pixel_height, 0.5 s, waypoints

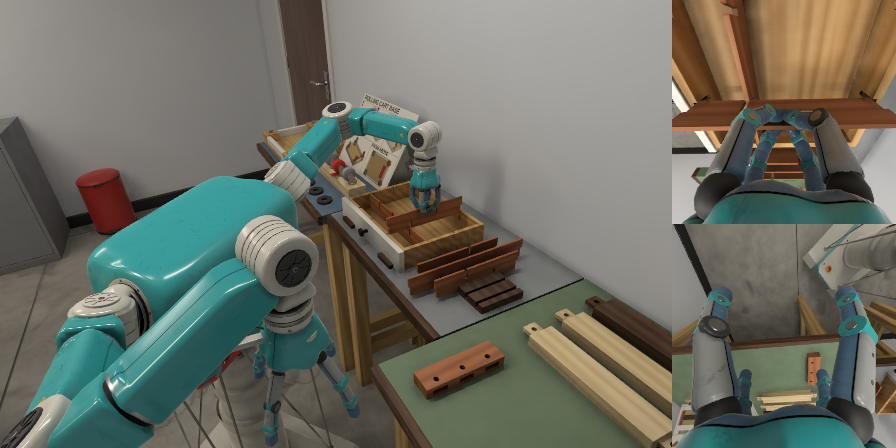R -87 461 373, 0 100 0, 47 0 88, 126, tips 0 -73 123, 72 0 123, 0 72 123, -72 0 123. L 200 603 1081, 1 100 -4, 40 4 91, 5, tips 0 8 122, 9 0 122, 0 -10 122, -9 0 123. Base. Camera 710, -5 50 86, 100 10 0

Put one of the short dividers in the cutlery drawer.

R302388249 L424214084501500500495t500471475i462500459m500539459r541500458 B500500500
